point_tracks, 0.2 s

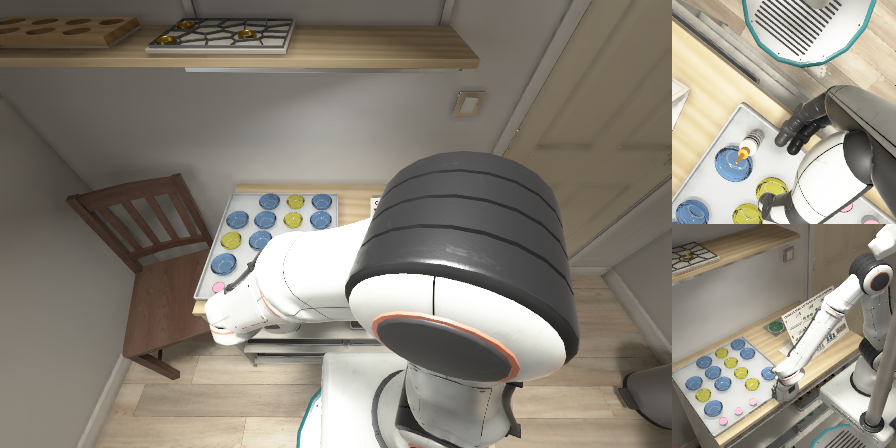R -112 171 747, 8 -40 91, 15 91 38, 65, tips 21 23 177, 33 110 178, 9 110 178, -14 57 94, -30 55 85. Base. Head 0 50. Camera 828, 0 -64 -77
0: (283.7, 315.5, 0.638)
1: (291.3, 271.8, 0.731)
2: (297.6, 297.2, 0.764)
3: (0.021, 0.023, 0.177)
4: (0.033, 0.110, 0.178)
5: (0.009, 0.110, 0.178)
6: (-0.014, 0.057, 0.094)
7: (-0.030, 0.055, 0.085)
base: (0.000, 0.000, 0.000)
head: (-0.001, 0.881)

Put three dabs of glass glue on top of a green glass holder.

0: (286.6, 317.9, 0.642)
1: (290.3, 274.7, 0.737)
2: (300.7, 299.2, 0.768)
3: (0.022, 0.023, 0.177)
4: (0.034, 0.110, 0.178)
6: (-0.014, 0.057, 0.093)
7: (-0.030, 0.056, 0.084)
